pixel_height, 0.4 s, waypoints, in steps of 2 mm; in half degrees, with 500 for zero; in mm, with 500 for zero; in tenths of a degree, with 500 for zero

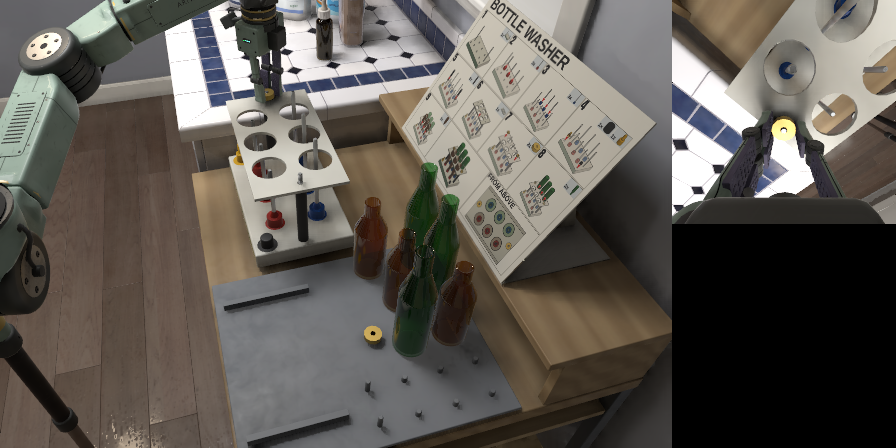R -137 584 975, 0 100 0, -50 0 -87, 27. Base. Camera 1582, 0 70 71, 100 -1 0

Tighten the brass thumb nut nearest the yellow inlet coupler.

R265089499499599500494 B500500500
